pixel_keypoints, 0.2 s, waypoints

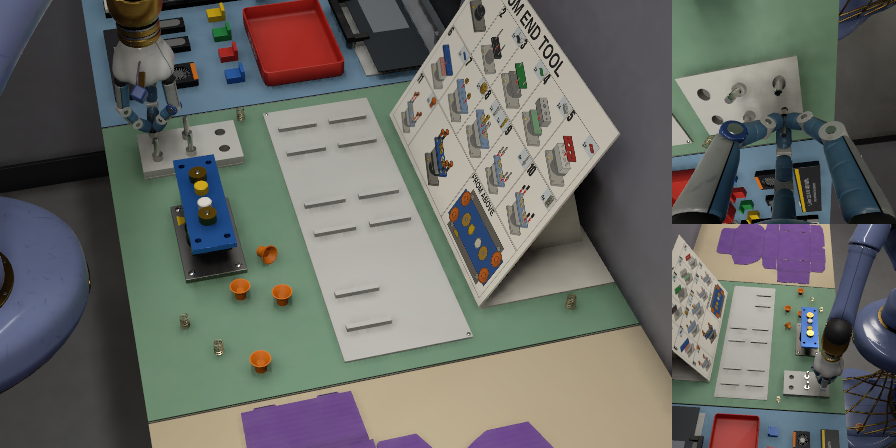R -274 -154 1667, 0 73 69, -90 -30 32, 4, tips 0 -9 147, 8 5 147, -9 5 146. Base. Camera 1092, 0 -73 -69

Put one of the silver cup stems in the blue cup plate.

R310229485325334486314328485t500504498i495497497m505498497 B500500500
